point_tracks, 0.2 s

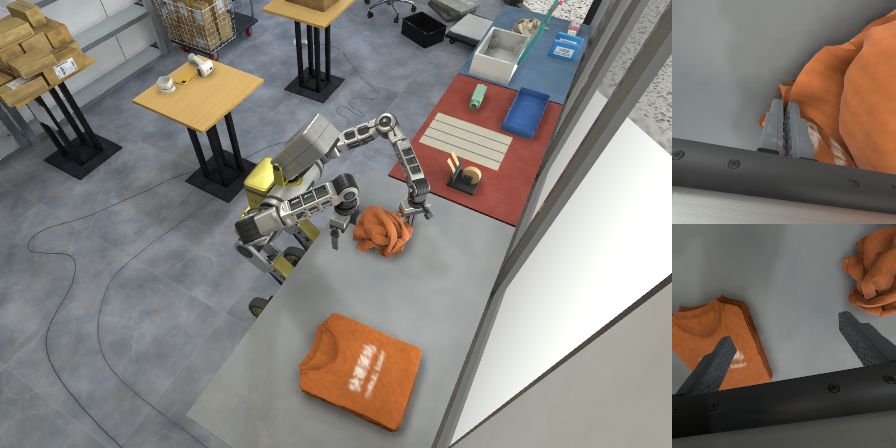R 25 26 1303, -1 61 80, 43 -72 55, 110. L 311 -11 1712, -1 60 80, -97 20 -16, 4. Base. Camera 1391, 1 -60 -80
0: (344.0, 206.9, 1.208)
1: (334.2, 246.5, 1.268)
2: (351.5, 216.5, 1.339)
10: (414.8, 201.7, 1.616)
11: (407.3, 220.9, 1.710)
12: (412.8, 219.8, 1.714)
base: (0.000, 0.000, 0.000)

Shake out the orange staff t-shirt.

0: (344.1, 204.5, 1.199)
1: (334.2, 244.5, 1.259)
2: (351.6, 214.4, 1.330)
10: (415.2, 199.8, 1.607)
11: (407.5, 219.3, 1.701)
12: (413.4, 218.1, 1.705)
